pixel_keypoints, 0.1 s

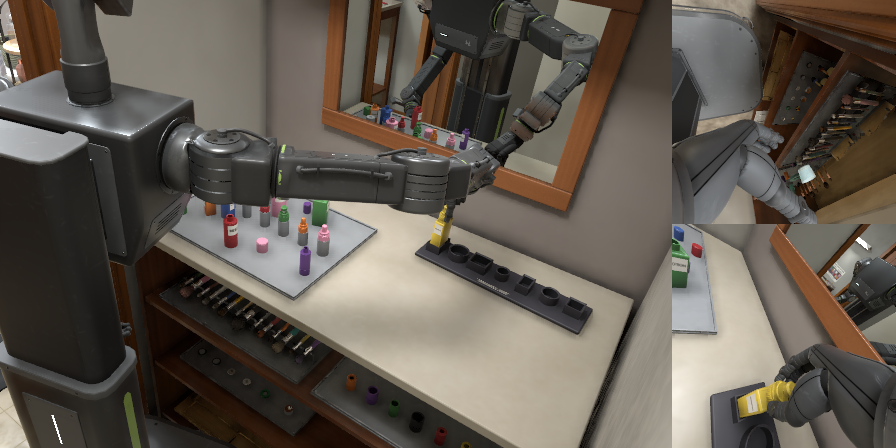R 257 -23 1310, -8 84 53, -5 -53 84, 20, tips 13 22 104, 20 54 105, 5 55 105, -8 33 50, -18 33 45. L -495 198 1267, 92 -33 22, -18 -83 -52, 81, tips 13 10 103, 18 -89 104, 3 -90 105, -11 -90 102, -24 -88 86. Base. Camera 1621, 8 -83 -56

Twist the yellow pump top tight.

R617416498605487505609479494t502520493i499490497m500490496r500500499l500500498 L229658500274603500291653500t500500500i500500500 B500500500
